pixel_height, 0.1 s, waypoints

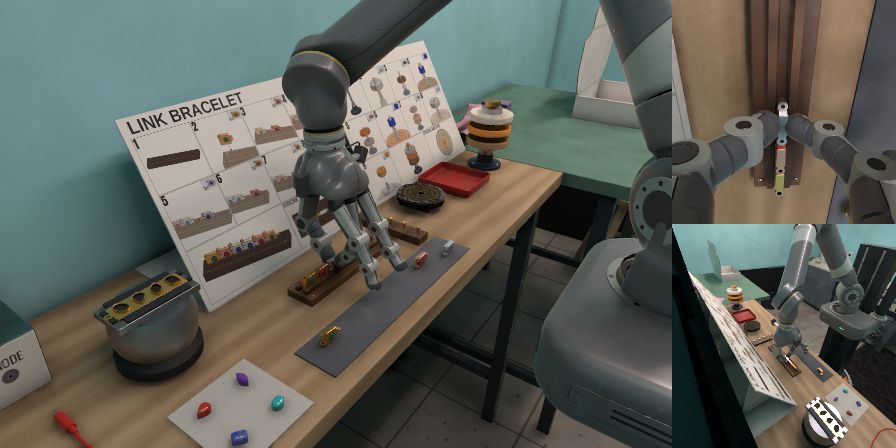R -4 428 689, 7 100 -5, 78 -9 -61, 3, tips 0 -15 175, 30 102 174, 0 11 178, -30 95 176. Camera 473, 0 48 88, 100 0 0

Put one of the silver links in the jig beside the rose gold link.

R332253044500500500497t500508497i500506496m500487494r500500500
